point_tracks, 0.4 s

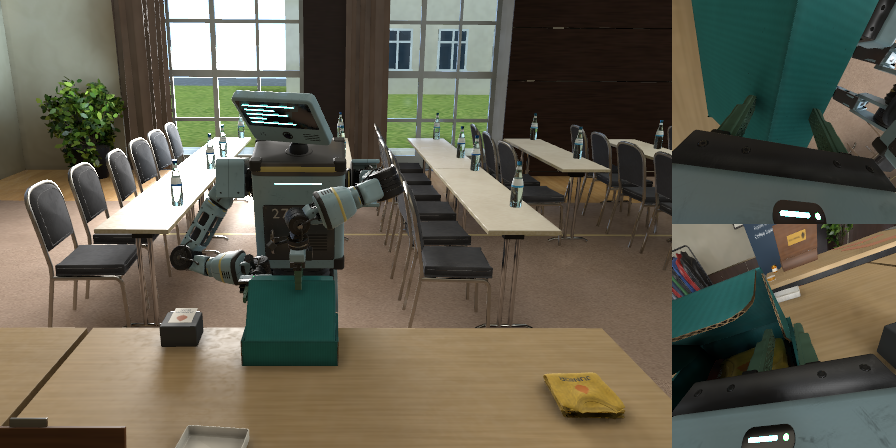R -281 246 1917, -4 41 -91, -100 5 7, 28. L -120 180 1883, 0 91 42, 0 -42 91, 75. Base. Camera 941, 1 -96 -29
0: (256.0, 279.3, 2.026)
1: (257.1, 297.3, 1.916)
2: (242.8, 297.8, 1.919)
10: (297.1, 245.5, 1.833)
11: (298.8, 271.4, 1.926)
12: (297.2, 286.1, 1.840)
base: (0.000, 0.000, 0.000)

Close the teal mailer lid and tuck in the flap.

0: (246.2, 275.0, 2.063)
1: (248.2, 292.2, 1.953)
2: (234.1, 293.0, 1.954)
10: (297.1, 245.5, 1.833)
11: (298.8, 271.3, 1.926)
12: (297.2, 286.1, 1.840)
